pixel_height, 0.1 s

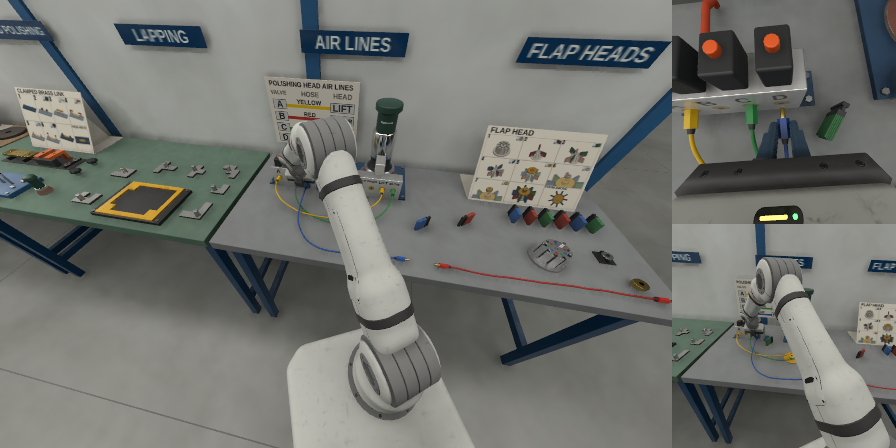R -128 604 775, 9 88 47, 98 0 -19, 16. Base. Head -15 48. Camera 665, 0 74 67, 100 0 0

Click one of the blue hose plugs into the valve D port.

R305183061500500500484 B500500500
